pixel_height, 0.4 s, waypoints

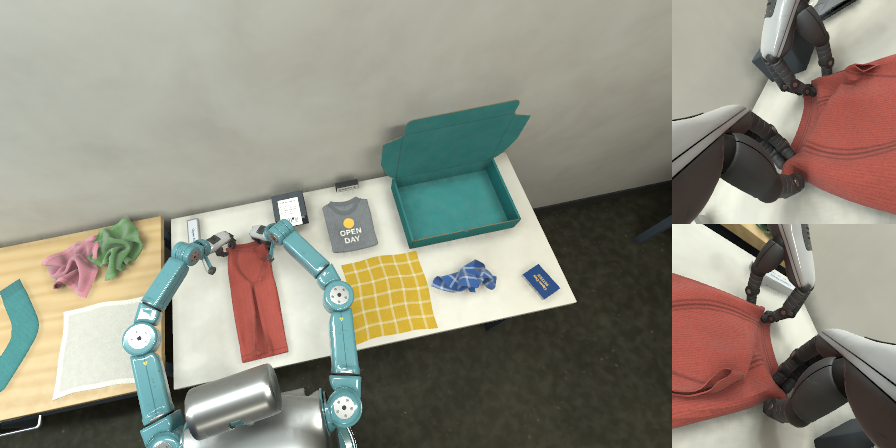R -339 1328 554, -3 100 2, -86 -4 51, 18, tips 15 28 124, 22 61 126, 4 61 125. L -470 1328 529, 2 100 3, -51 4 -86, 18, tips 15 -29 124, 21 -62 126, 4 -61 125. Base. Camera 1344, -5 90 42, 100 5 0

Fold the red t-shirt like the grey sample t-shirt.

R263241011499500499485t500508500i500490500m500492500 L229248011499500500486t500493500i500508500m500509500 B500500500
